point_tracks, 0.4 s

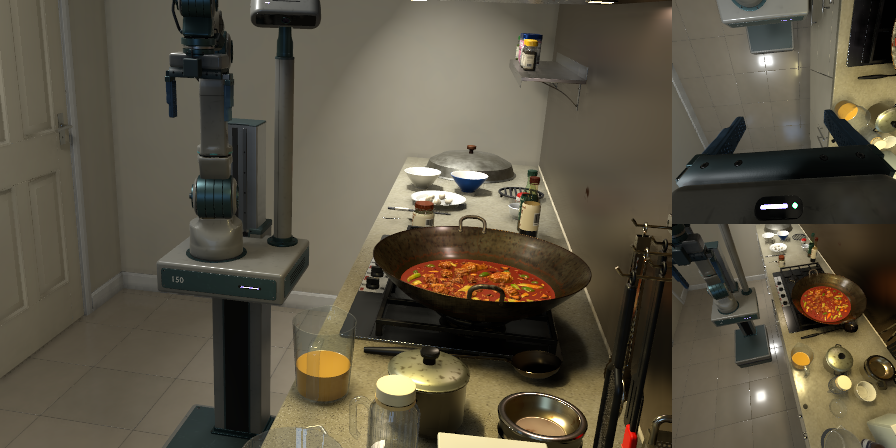R -282 -230 1417, -4 95 30, 98 9 -18, 110. Camera 691, 3 -95 -30
0: (197.9, 52.8, 1.381)
1: (170.0, 110.3, 1.429)
2: (229.1, 114.3, 1.406)

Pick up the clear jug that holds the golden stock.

0: (197.8, 54.9, 1.370)
1: (173.1, 113.5, 1.424)
2: (231.6, 115.6, 1.395)
